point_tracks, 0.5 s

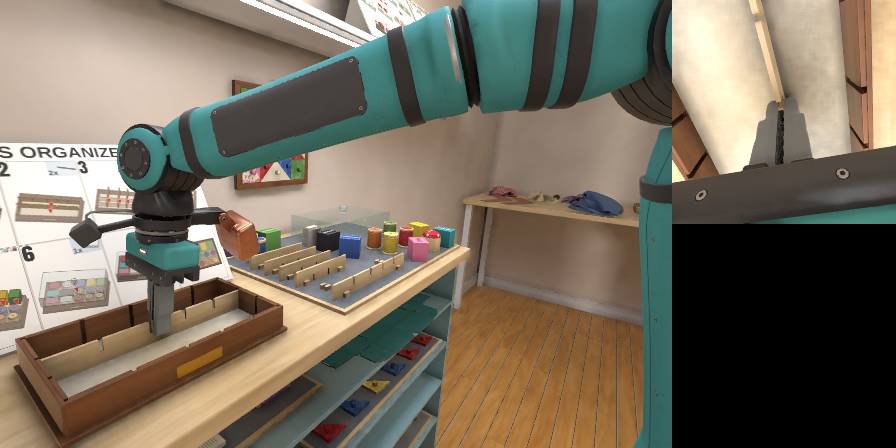R -244 138 491, -10 98 16, -79 -17 59, 3. Camera 1136, 4 -97 -22
0: (161.0, 238.0, 0.473)
1: (163.0, 325.4, 0.484)
2: (154.8, 319.7, 0.498)

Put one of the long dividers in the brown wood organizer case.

0: (160.3, 239.3, 0.473)
1: (165.8, 328.8, 0.480)
2: (151.6, 318.9, 0.503)
